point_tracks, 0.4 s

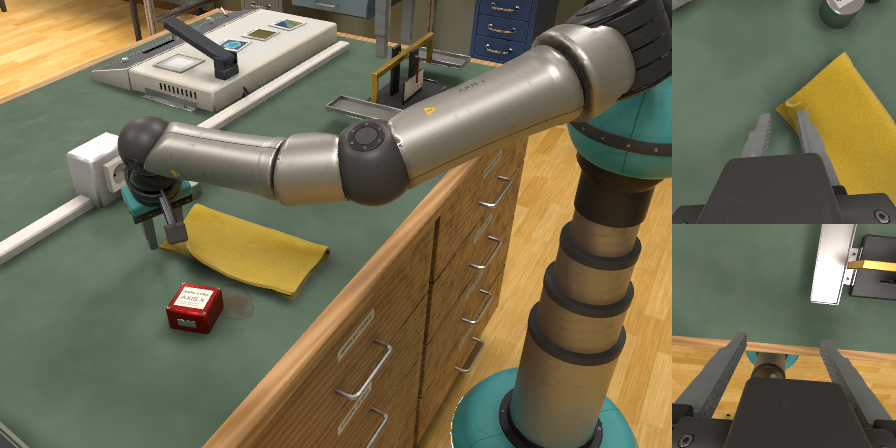R 96 -299 1084, 1 82 57, 51 -49 70, 80. L -250 17 967, -14 48 87, 85 -39 35, 27. Camera 602, 0 -82 -57
0: (397.0, -36.0, 1.015)
1: (379.3, 50.0, 1.049)
2: (406.7, 31.6, 1.119)
10: (156.3, 192.6, 0.863)
11: (178.8, 228.6, 0.976)
12: (148.3, 241.3, 0.959)

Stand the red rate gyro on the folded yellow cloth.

0: (397.1, -36.0, 1.015)
1: (379.3, 50.0, 1.049)
2: (406.8, 31.6, 1.119)
10: (146.8, 173.8, 0.827)
11: (177.0, 212.4, 0.942)
12: (132.4, 232.7, 0.916)
